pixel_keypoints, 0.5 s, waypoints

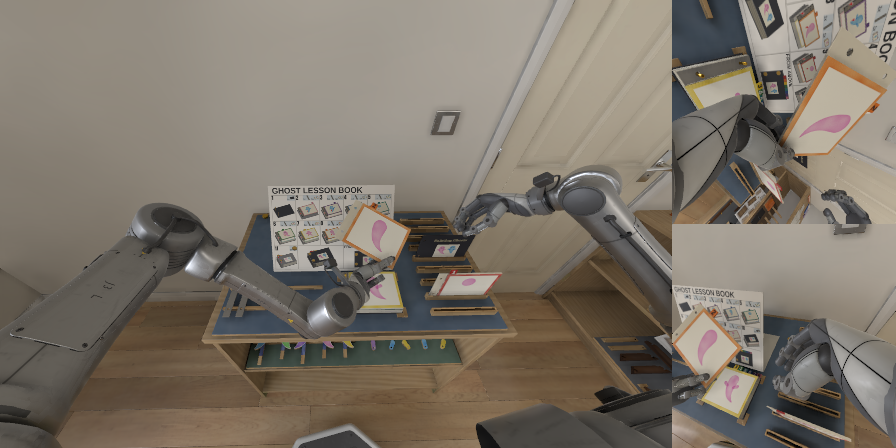R 336 13 587, -59 71 38, -7 -51 86, 16, tips 16 36 133, 25 67 135, 6 68 135, -12 69 131. L 142 100 610, 86 -44 26, 16 -26 -95, 0, tips 17 -41 134, 26 -58 135, 7 -57 135, -11 -47 60. Base. Head -12 41. Camera 1464, 0 -75 -66

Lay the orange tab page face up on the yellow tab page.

R694476413667542466657525474t500498501i500500501m500500501r500500500 L541628422565570469564577474t500484494i498510496m500507496r500500500 B500500500
